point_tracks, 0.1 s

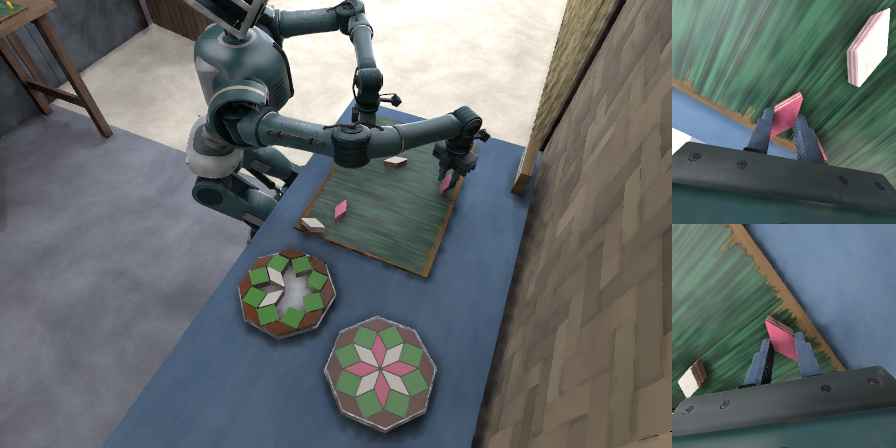R 318 -124 1159, 0 60 80, 65 61 -46, 28. L 91 -261 1261, 0 60 80, -3 80 -60, 28. Base. Camera 902, 0 -60 -80
0: (456.1, 148.1, 1.063)
1: (439.8, 174.9, 1.170)
2: (452.8, 184.2, 1.148)
10: (366.5, 107.0, 1.165)
11: (364.3, 144.2, 1.247)
12: (364.1, 133.8, 1.275)
base: (0.000, 0.000, 0.000)

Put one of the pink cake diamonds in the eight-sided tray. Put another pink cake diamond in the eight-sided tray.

0: (457.8, 142.6, 1.048)
1: (441.8, 170.8, 1.154)
2: (453.5, 178.9, 1.135)
10: (366.8, 101.7, 1.150)
11: (364.6, 139.1, 1.234)
12: (364.4, 129.9, 1.259)
